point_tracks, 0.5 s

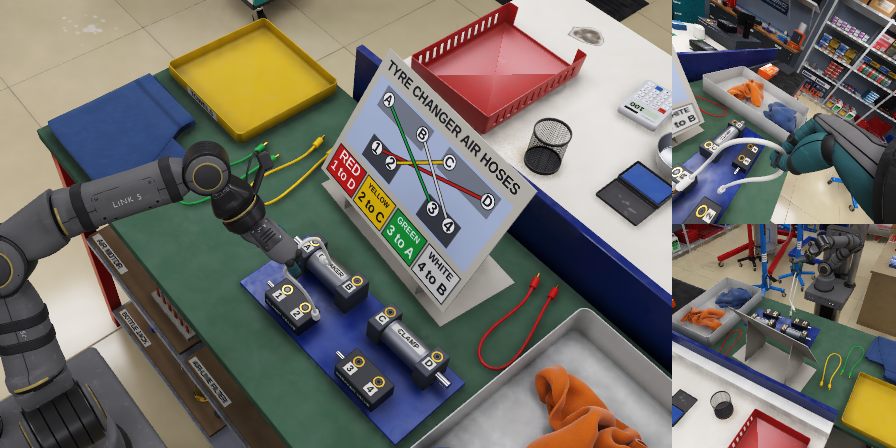R -65 61 1215, 20 42 88, 64 63 -44, 0, tips 12 35 105, 18 39 104, 4 42 105. Base. Camera 1315, 4 -61 -80
0: (271.8, 230.1, 1.109)
1: (288.6, 258.2, 1.219)
2: (296.5, 266.7, 1.211)
3: (0.012, 0.035, 0.105)
4: (0.018, 0.039, 0.104)
5: (0.004, 0.042, 0.105)
base: (0.000, 0.000, 0.000)

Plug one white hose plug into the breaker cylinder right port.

0: (271.8, 230.1, 1.109)
1: (288.6, 258.1, 1.219)
2: (296.5, 266.6, 1.210)
3: (0.014, 0.051, 0.098)
4: (0.017, 0.033, 0.101)
5: (0.004, 0.037, 0.102)
